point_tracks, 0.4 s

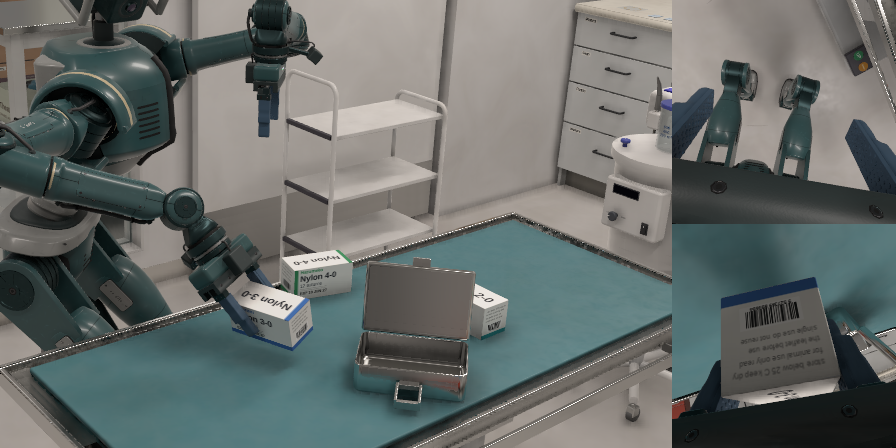R -115 143 1621, 59 80 13, 52 -50 70, 59. L -130 -198 2010, -5 93 37, -9 37 -93, 110. Camera 822, 5 -93 -37
0: (215.0, 253.7, 1.606)
1: (247.1, 328.9, 1.594)
2: (275.8, 300.5, 1.649)
10: (269.3, 59.8, 1.965)
11: (262.6, 130.5, 1.950)
12: (272.5, 111.7, 2.071)

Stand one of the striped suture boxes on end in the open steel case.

0: (218.2, 250.4, 1.600)
1: (251.1, 325.3, 1.595)
2: (282.1, 294.8, 1.638)
10: (269.3, 59.8, 1.966)
11: (262.6, 130.4, 1.950)
12: (272.4, 111.7, 2.071)
